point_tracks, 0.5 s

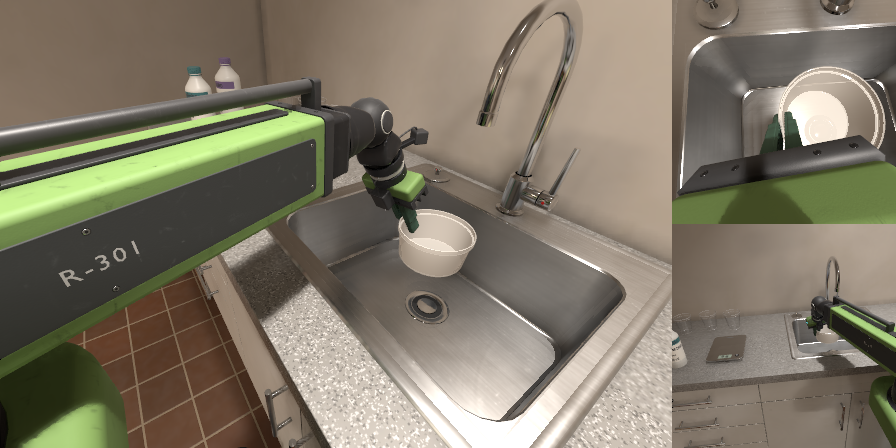R 155 0 641, 41 61 68, 64 33 -69, 6. Camera 1235, 3 -83 -56
0: (392.4, 183.6, 0.560)
1: (403.9, 221.1, 0.650)
2: (413.7, 225.2, 0.632)

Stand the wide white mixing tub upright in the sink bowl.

0: (388.2, 210.4, 0.592)
1: (400.6, 243.1, 0.681)
2: (407.9, 246.6, 0.667)
